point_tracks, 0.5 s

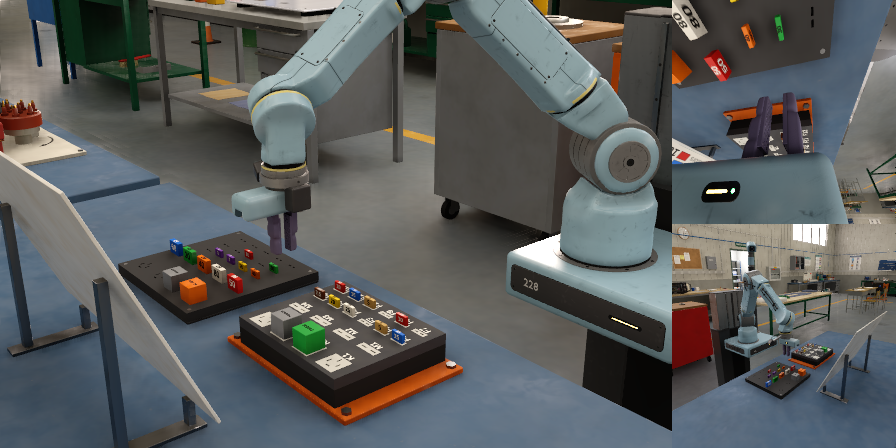R -71 26 1238, 2 94 35, 79 -23 56, 14. Base. Camera 537, -2 -94 -35
0: (282.6, 161.6, 1.197)
1: (276.5, 243.9, 1.229)
2: (295.8, 238.3, 1.248)
base: (0.000, 0.000, 0.000)

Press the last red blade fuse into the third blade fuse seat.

0: (248.4, 158.6, 1.295)
1: (243.4, 234.8, 1.327)
2: (261.8, 229.8, 1.346)
